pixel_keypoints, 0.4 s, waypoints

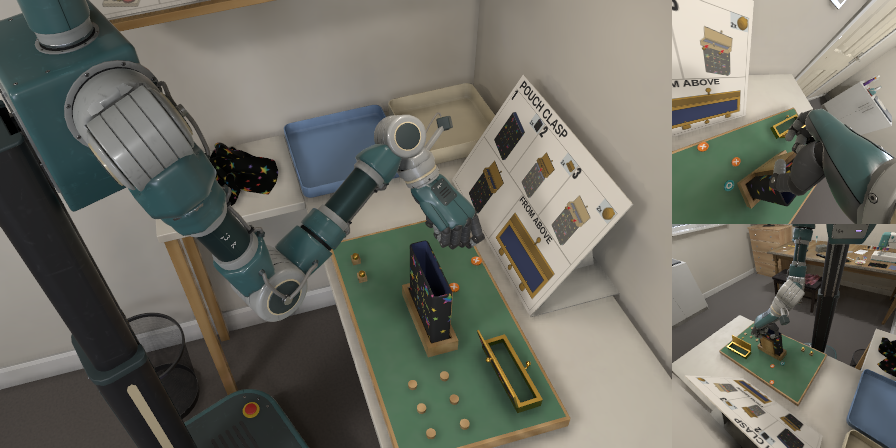R 208 28 1150, 8 69 72, 73 45 -52, 19, tips 17 23 107, 17 70 108, 7 43 74, -10 40 66, -22 39 60. Base. Camera 1066, -9 -69 -72

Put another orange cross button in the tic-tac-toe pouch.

R629415549619481544633493547t500501500i500500500m500500499r500500500l500500500 B500500500
